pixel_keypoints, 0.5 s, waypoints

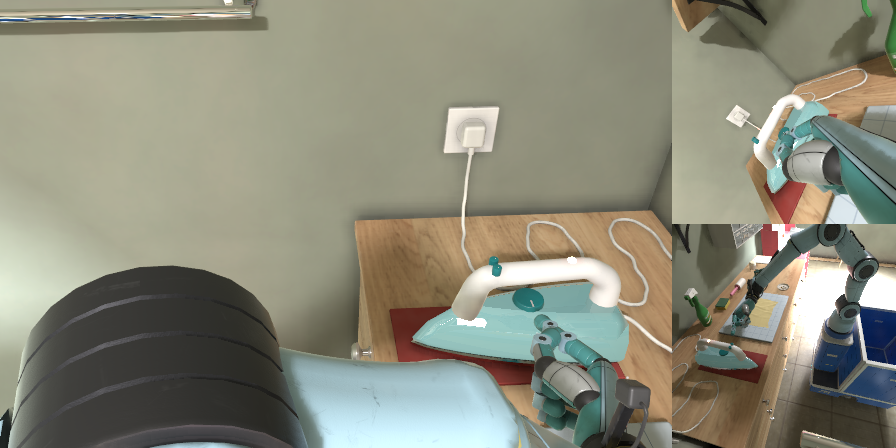R 199 148 731, -66 -25 71, 75 -18 64, 0, tips 39 93 112, 34 127 147, 6 48 76, -12 45 70, -26 44 65. Camera 680, 0 -80 -60

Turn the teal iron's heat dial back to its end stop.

R765742556665677547675669547t501499500i500505497m500500500r500500500l500500500
